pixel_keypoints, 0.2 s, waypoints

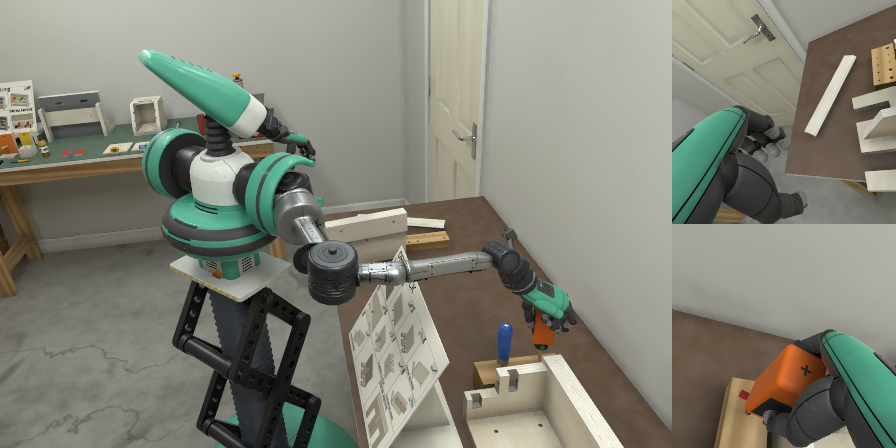R 445 213 1164, 11 78 61, 97 6 -25, 36, tips 15 21 124, 24 72 125, 6 73 125, -10 43 56, -22 42 51. L -109 -186 1761, 14 85 51, -78 41 -47, 47, tips 15 -16 125, 21 -78 125, 4 -78 125, -13 -79 122, -28 -80 109. Base. Camera 971, -8 -88 -48

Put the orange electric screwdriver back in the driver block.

R713596507695654505715657508t503534488i498486497m499481493r500500500l501499501 L459361500456419499475406501t500501500i500499500m499500500r500500500 B500500500
